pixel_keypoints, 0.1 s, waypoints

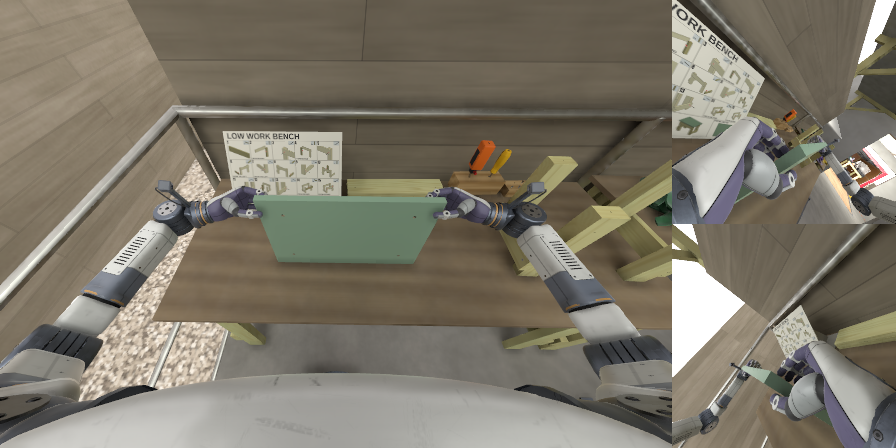R 243 -39 564, -93 29 -22, -36 -73 57, 27, tips 15 25 125, 21 68 125, 4 68 125, -13 68 122, -27 70 110. L -185 -42 569, 92 30 -24, -38 73 -57, 26, tips 14 -26 123, 17 -66 125, 3 -68 125, -13 -67 121, -27 -68 109. Base. Head 0 52. Camera 687, 0 -62 -79

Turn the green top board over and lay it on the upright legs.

R632459505599485510590469502t500501499i500501500m500500500r501499500l500500500 L389457504421485505431467504t500500500i502499501m500499500r500500500l500498500 B500500500 E499500
